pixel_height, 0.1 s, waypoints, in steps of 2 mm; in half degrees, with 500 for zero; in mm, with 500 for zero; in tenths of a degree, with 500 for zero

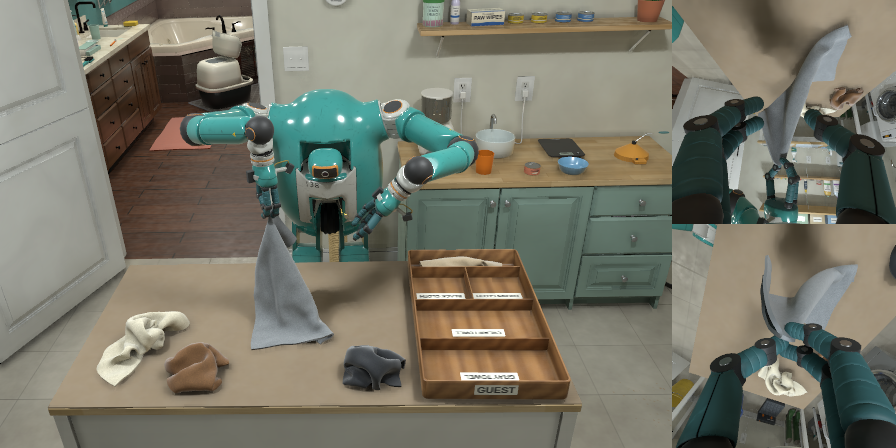R -208 768 1456, 0 100 0, 49 0 -87, 0, tips 0 -4 142, 12 9 145, -12 1 143. L 35 816 1437, -66 75 6, -10 0 -100, 42, tips 0 30 145, 12 -29 147, -12 -29 146. Base. Camera 1878, -2 48 87, 100 3 0

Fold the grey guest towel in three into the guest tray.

R266212556500509500500t500515491i500484493m500492496 L357229531500500501499t500500500i500500500m500500500
